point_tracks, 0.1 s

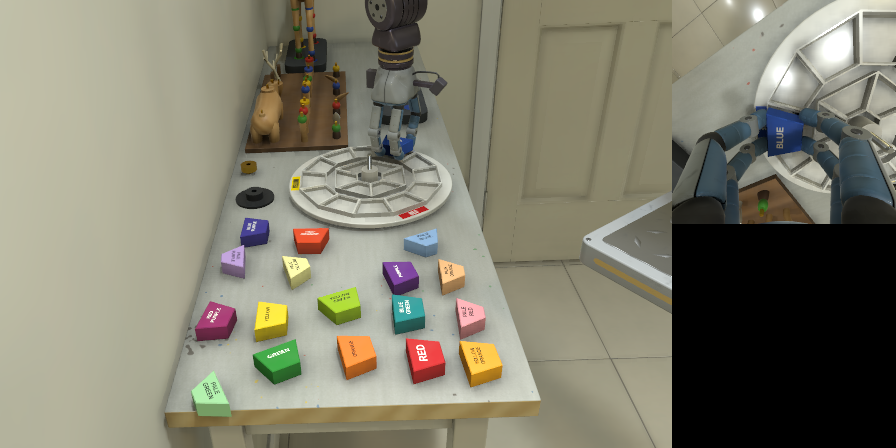R 108 -144 1173, 5 84 54, -47 50 -73, 32, tips 18 -23 146, 18 25 146, -18 24 146, -18 -25 146. Base. Camera 550, -5 -84 -54
0: (394.7, 80.1, 1.108)
1: (400.1, 137.9, 1.192)
2: (388.7, 149.6, 1.154)
3: (0.018, -0.023, 0.146)
4: (0.018, 0.025, 0.146)
5: (-0.018, 0.024, 0.146)
6: (-0.018, -0.025, 0.146)
base: (0.000, 0.000, 0.000)

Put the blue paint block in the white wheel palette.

0: (395.2, 82.9, 1.110)
1: (398.8, 142.0, 1.189)
2: (391.0, 150.5, 1.161)
3: (0.018, -0.012, 0.142)
4: (0.018, 0.009, 0.141)
5: (-0.018, 0.007, 0.140)
6: (-0.018, -0.007, 0.141)
